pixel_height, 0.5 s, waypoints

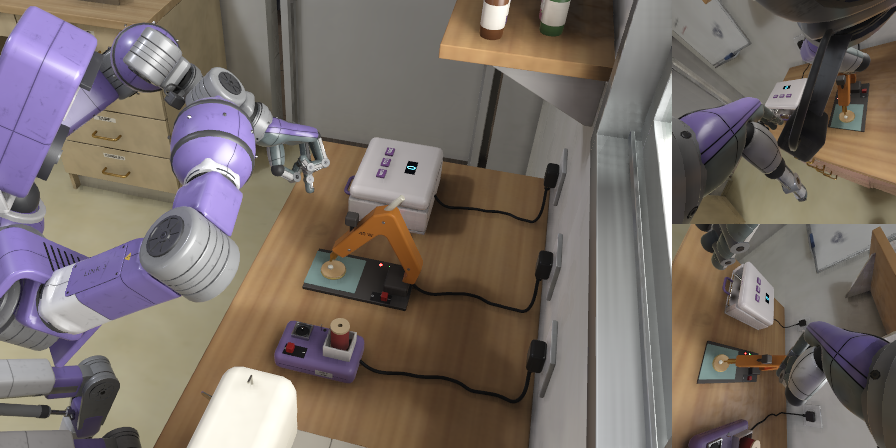R -40 709 895, 34 87 -37, 75 -2 66, 0, tips 21 45 81, 17 47 124, 6 43 74, -10 40 66. L -184 704 1003, 0 100 0, -88 0 -48, 96, tips 15 12 123, 21 -106 124, 4 -106 125, -13 -107 122. Camera 947, 0 66 75, 100 -1 0

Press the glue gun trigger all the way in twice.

R302184243500500501500t500500500i500501500m500500500r500500500 L230145243
